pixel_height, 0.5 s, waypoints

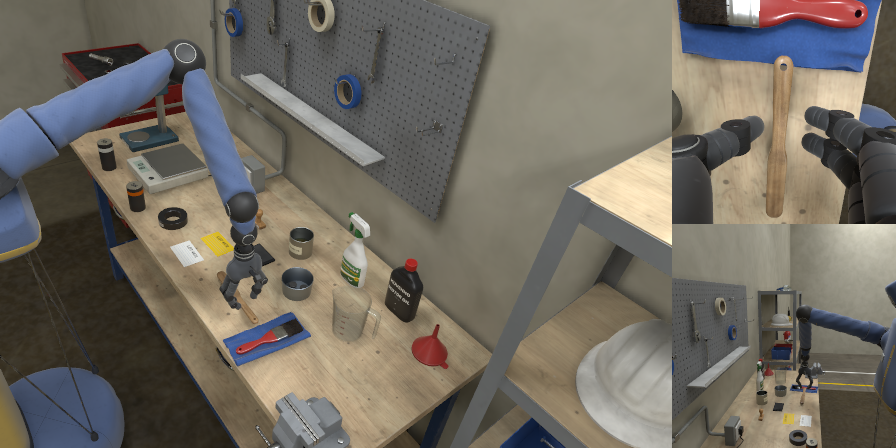R -165 1212 1153, 0 100 0, -81 0 -58, 40, tips 0 -32 176, 15 30 178, -15 30 178. Camera 1298, 6 61 79, 99 -10 0

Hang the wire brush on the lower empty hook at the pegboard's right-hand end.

R244305041501499499499t500500499i500500500m500500500
